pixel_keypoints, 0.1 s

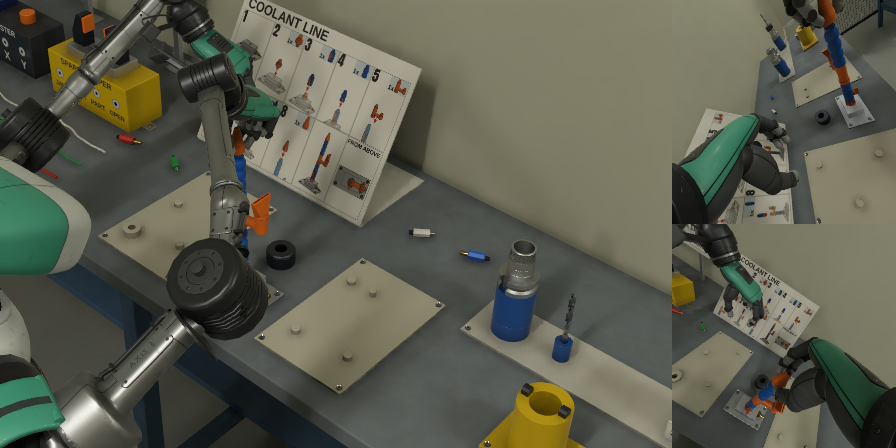R -149 -122 1691, -15 68 72, 59 -52 62, 16, tips 14 31 124, 24 62 125, 6 62 125, -10 43 56, -22 42 51. L -187 -193 1909, -3 79 62, -91 -28 31, 43, tips 15 -18 125, 24 -76 126, 6 -75 125, -10 -40 66, -22 -39 60. Camera 1249, 3 -79 -62

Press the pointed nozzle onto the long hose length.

R408287501396383503405374498t502516495i498490497m500493498r499500500l501499501 L388237500t500500499i500500500m500500500l500500500
